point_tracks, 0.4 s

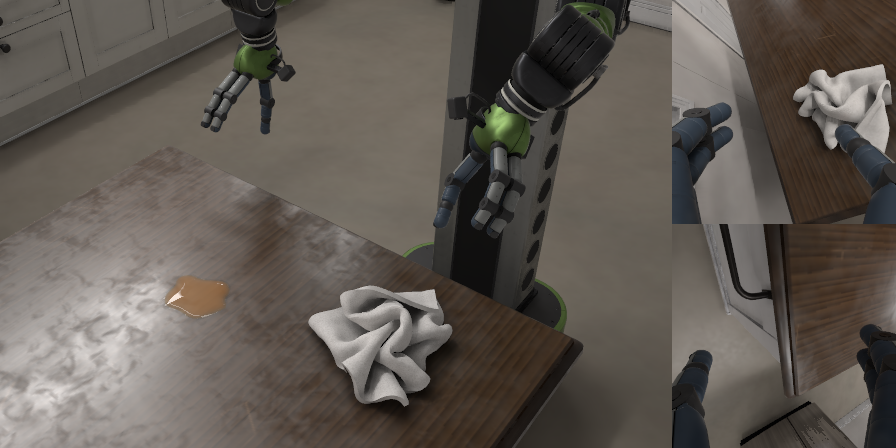R -170 -177 1408, -30 92 24, -54 5 -84, 126, tips 0 -75 146, 12 74 147, -12 74 147. L 157 -6 968, -41 91 -11, -36 -5 93, 92, tips 0 55 145, 12 -54 146, -12 -54 146. Camera 1703, -1 -78 -62
0: (257.6, 56.8, 1.379)
1: (264.4, 125.3, 1.470)
2: (211.3, 120.3, 1.347)
3: (0.000, -0.075, 0.146)
4: (0.012, 0.074, 0.147)
5: (-0.012, 0.074, 0.147)
10: (501.7, 129.7, 0.982)
11: (441.5, 215.9, 1.020)
12: (488.4, 219.6, 0.916)
13: (0.000, 0.055, 0.145)
14: (0.012, -0.054, 0.146)
15: (-0.012, -0.054, 0.146)

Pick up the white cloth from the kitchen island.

0: (279.3, 45.2, 1.415)
1: (285.0, 112.5, 1.506)
2: (235.0, 107.1, 1.384)
10: (472.8, 106.3, 0.953)
11: (394.0, 182.9, 0.984)
12: (458.0, 203.3, 0.897)
14: (0.012, -0.055, 0.146)
15: (-0.012, -0.055, 0.146)
